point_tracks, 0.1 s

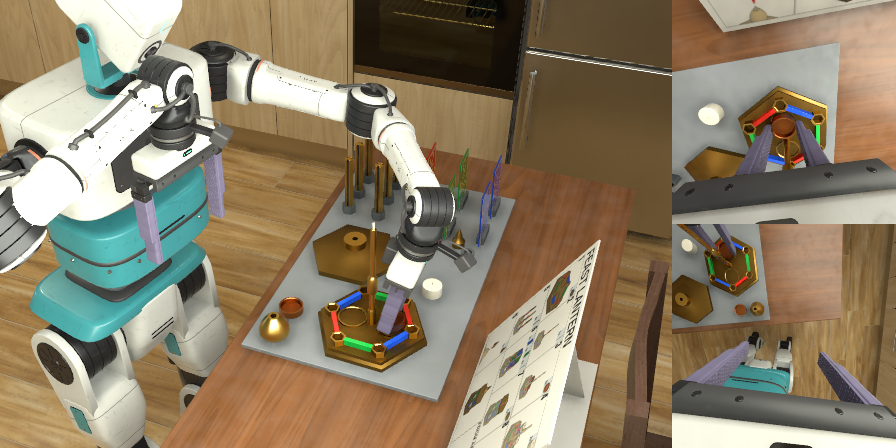R -229 11 1352, 1 79 61, -57 50 -65, 128. L 95 160 1533, -20 72 66, -38 57 -73, 44. Base. Camera 1997, -1 -79 -61
0: (176.6, 164.9, 1.279)
1: (217.6, 206.4, 1.400)
2: (151.7, 255.3, 1.304)
10: (407.2, 267.2, 1.454)
11: (383.3, 326.6, 1.510)
12: (395.5, 303.0, 1.557)
base: (0.000, 0.000, 0.000)

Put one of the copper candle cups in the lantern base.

10: (406.8, 269.4, 1.455)
11: (383.3, 327.8, 1.513)
12: (394.8, 305.6, 1.557)
